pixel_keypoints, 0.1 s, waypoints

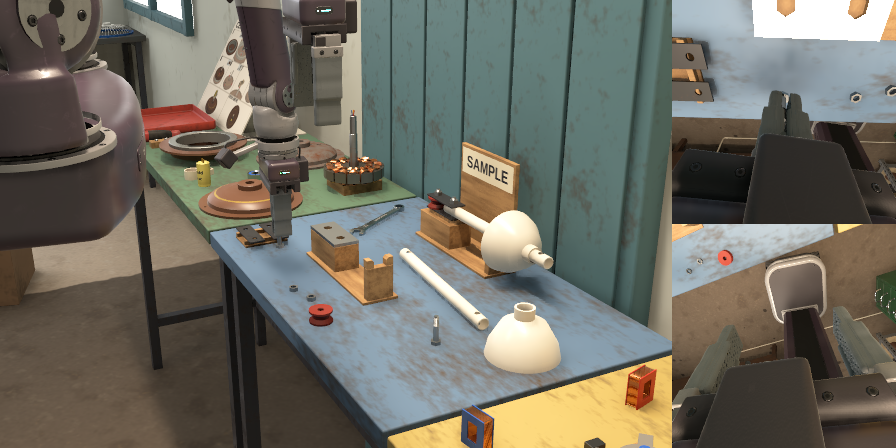R -23 -135 935, 2 94 35, 27 33 -91, 94. L -89 5 1367, 3 94 35, 26 33 -91, 6. Camera 1368, -2 -94 -35

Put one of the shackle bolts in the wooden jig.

R476157499467307500492336500 L444371492448479494446473490
